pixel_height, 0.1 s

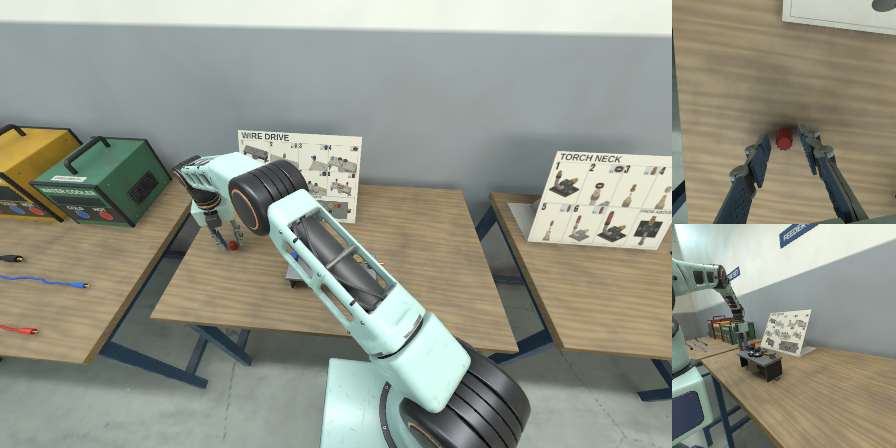R -345 655 479, 1 100 0, 96 -1 26, 42. Base. Camera 693, 0 76 65, 100 0 0

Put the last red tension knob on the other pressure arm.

R230240038500500500460 B500500500
